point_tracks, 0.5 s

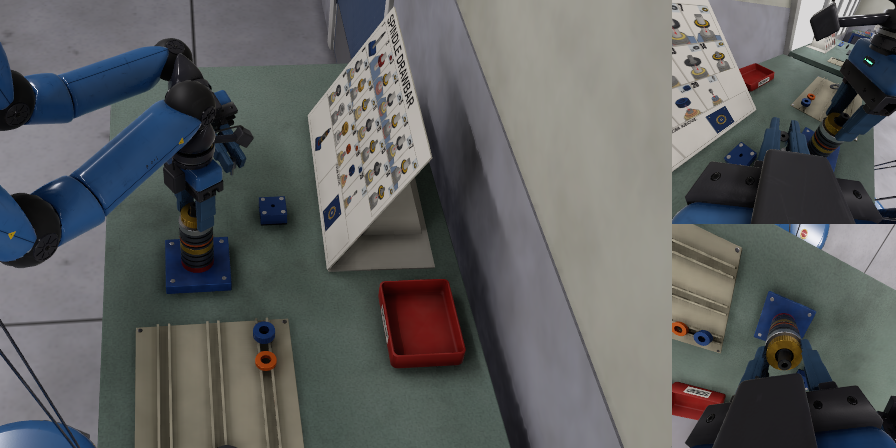R -230 -19 1646, -7 70 71, -65 -58 50, 47. L -175 -108 1709, 52 81 -27, -82 37 -44, 14. Base. Camera 2175, 6 -70 -71
0: (191.7, 156.9, 1.560)
1: (206.3, 223.1, 1.629)
2: (182.7, 199.8, 1.663)
10: (198.3, 104.5, 1.742)
11: (223.3, 163.1, 1.701)
12: (240.8, 156.1, 1.717)
base: (0.000, 0.000, 0.000)

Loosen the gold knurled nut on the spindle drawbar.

0: (191.5, 155.8, 1.558)
1: (208.0, 224.5, 1.624)
2: (180.4, 197.0, 1.664)
10: (197.9, 104.4, 1.741)
11: (226.6, 161.6, 1.704)
12: (236.9, 157.5, 1.713)
